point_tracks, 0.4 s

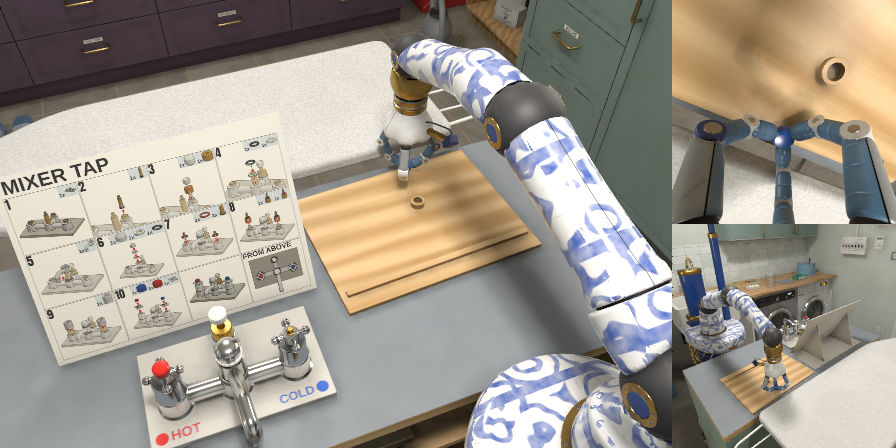R 135 -107 1220, 2 68 73, -94 26 -21, 17, tips 0 -17 131, 14 8 131, -15 8 131. Base. Camera 853, -3 -68 -73
0: (408.1, 118.3, 1.132)
1: (413.0, 165.6, 1.224)
2: (395.5, 170.2, 1.216)
3: (0.000, -0.017, 0.131)
4: (0.014, 0.008, 0.131)
5: (-0.015, 0.008, 0.131)
base: (0.000, 0.000, 0.000)

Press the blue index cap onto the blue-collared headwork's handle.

0: (408.3, 113.0, 1.123)
1: (409.9, 161.9, 1.214)
2: (399.2, 164.7, 1.209)
3: (0.000, -0.006, 0.124)
4: (-0.001, -0.001, 0.120)
5: (0.002, -0.001, 0.119)
